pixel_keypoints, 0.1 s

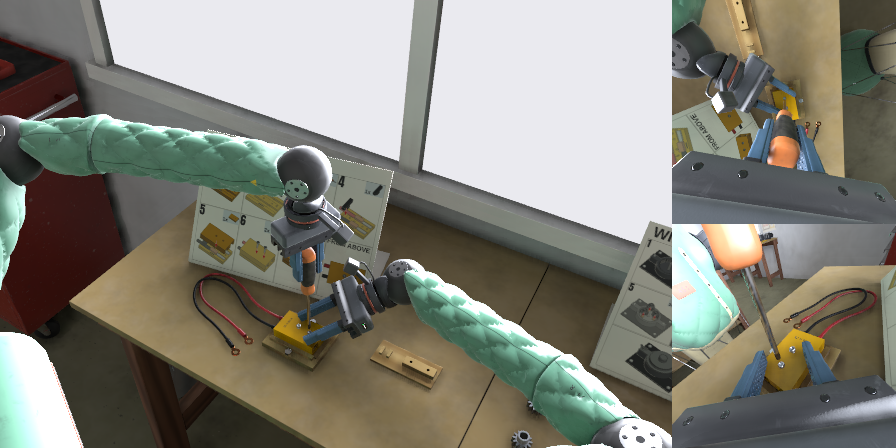R -55 199 1215, -90 43 10, -22 -64 74, 50. L -51 80 1110, 0 76 65, -83 36 -42, 29. Base. Camera 1858, 1 -76 -65

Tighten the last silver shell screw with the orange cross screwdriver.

R526613500474673501468632501 L469487499462571500479556499 B500500500
